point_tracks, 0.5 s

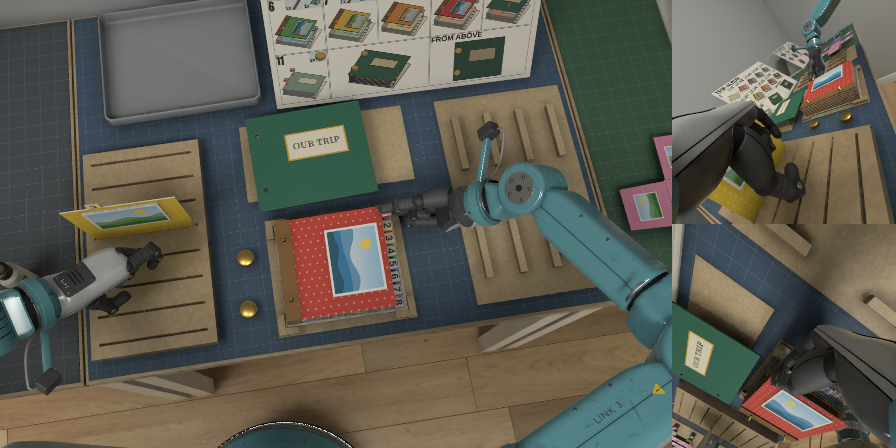R 77 -20 982, -99 4 17, 17 30 94, 0, tips 16 42 124, 18 53 125, 6 44 63. L -266 78 915, 30 12 95, -67 73 12, 27, tips 16 -18 107, 16 -77 107, 6 -43 74. Base. Camera 979, 0 -30 -95
0: (469.8, 206.0, 0.962)
1: (386.4, 207.0, 0.972)
2: (387.7, 211.3, 0.991)
3: (0.016, 0.042, 0.124)
4: (0.018, 0.053, 0.125)
5: (0.006, 0.044, 0.063)
10: (84.3, 275.3, 0.802)
11: (130.8, 291.8, 0.918)
12: (152.6, 266.9, 0.913)
13: (0.016, -0.018, 0.107)
14: (0.016, -0.077, 0.107)
15: (0.006, -0.043, 0.074)
base: (0.000, 0.000, 0.000)

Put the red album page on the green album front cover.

0: (471.4, 206.5, 0.964)
1: (388.2, 206.4, 0.969)
2: (388.8, 210.6, 0.988)
3: (0.018, 0.060, 0.116)
4: (0.019, 0.037, 0.117)
5: (0.006, 0.045, 0.063)
10: (84.5, 275.2, 0.802)
11: (131.0, 291.7, 0.918)
12: (152.7, 266.9, 0.913)
13: (0.016, -0.017, 0.107)
14: (0.016, -0.077, 0.108)
